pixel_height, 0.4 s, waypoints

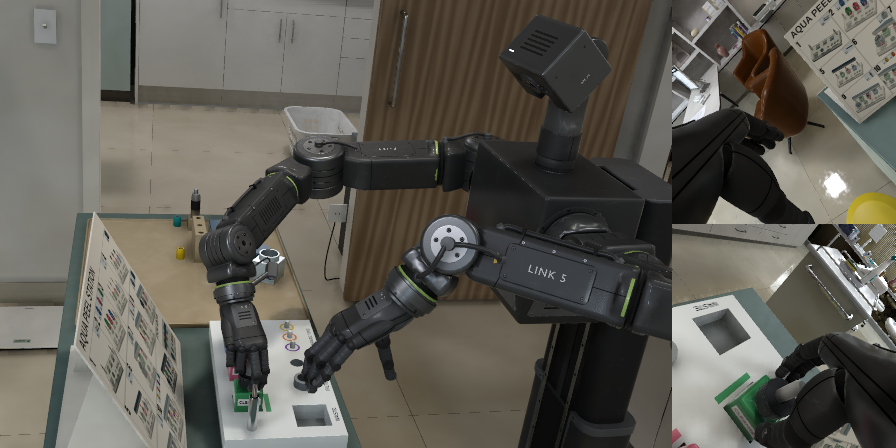R -57 742 1108, -1 100 1, 45 1 -89, 45, tips 12 11 105, 20 68 105, 6 68 105, -8 34 56, -18 33 50. L 77 547 836, 0 100 0, 98 0 22, 81, tips 13 10 103, 18 -89 104, 3 -90 105, -11 -90 102, -24 -88 86. Base. Camera 836, 4 39 92, 99 -11 0

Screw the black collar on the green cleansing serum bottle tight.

R250373095499454499467t500511500i500489500m500489500r500500499l500500500 L350374289500500500500 B500500500
